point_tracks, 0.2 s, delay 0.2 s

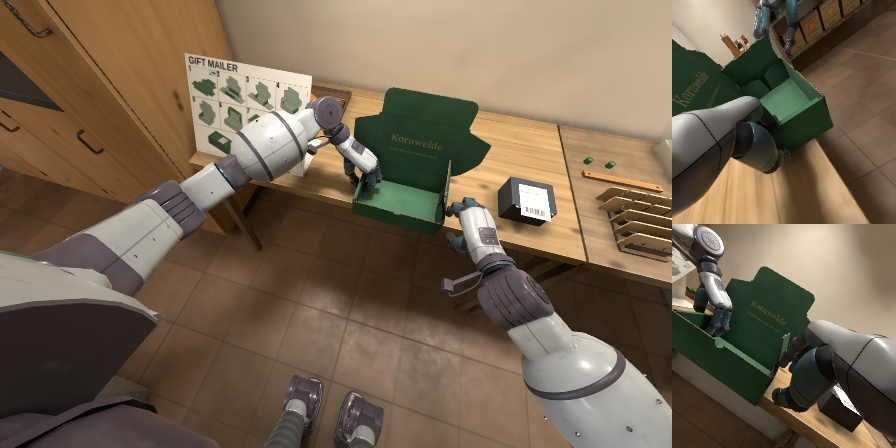R 302 3 645, 3 -5 100, 10 -99 -5, 39, tips 21 28 153, 30 88 155, 6 88 154. L 77 -128 814, 4 52 85, -94 -26 21, 4, tips 22 -55 151, 30 -79 154, 7 -79 153. Base. Head 18 59. Camera 1436, 0 -51 -86
0: (476.4, 227.4, 0.525)
1: (450.1, 235.6, 0.647)
2: (452.9, 212.8, 0.644)
3: (0.021, 0.028, 0.153)
4: (0.030, 0.088, 0.155)
5: (0.006, 0.088, 0.154)
10: (360.2, 156.4, 0.711)
11: (355.1, 183.1, 0.816)
12: (362.0, 184.8, 0.811)
13: (0.022, -0.055, 0.151)
14: (0.030, -0.079, 0.154)
15: (0.007, -0.079, 0.153)
base: (0.000, 0.000, 0.000)
head: (0.313, 1.037)

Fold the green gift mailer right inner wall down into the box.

0: (476.7, 212.4, 0.530)
1: (449.1, 231.7, 0.645)
2: (442.9, 209.6, 0.651)
4: (0.030, 0.089, 0.155)
5: (0.006, 0.089, 0.154)
10: (360.1, 158.7, 0.718)
11: (355.2, 185.0, 0.822)
12: (361.2, 186.5, 0.818)
13: (0.026, -0.077, 0.141)
14: (0.029, -0.067, 0.150)
15: (0.006, -0.072, 0.150)
